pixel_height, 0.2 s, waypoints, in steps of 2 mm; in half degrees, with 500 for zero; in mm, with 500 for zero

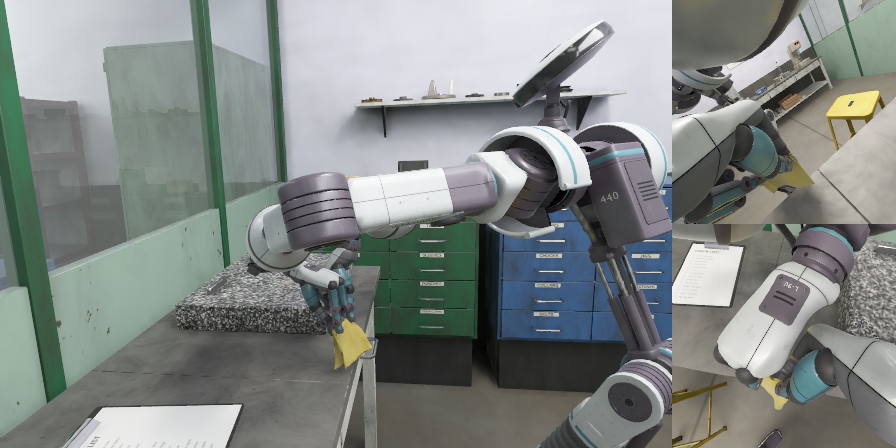R 6 444 1096, 35 82 -45, -82 50 27, 0, tips 22 46 153, 26 66 155, 9 56 78. L -18 443 1040, 29 93 -21, -83 36 43, 0, tips 21 -46 154, 25 -66 156, 9 -56 78. Camera 1401, -1 19 98, 100 4 0

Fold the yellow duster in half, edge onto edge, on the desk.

R356318478497499496500t501515495i502485494m500500500 L346327479499501498501t502483495i503514495m500500500
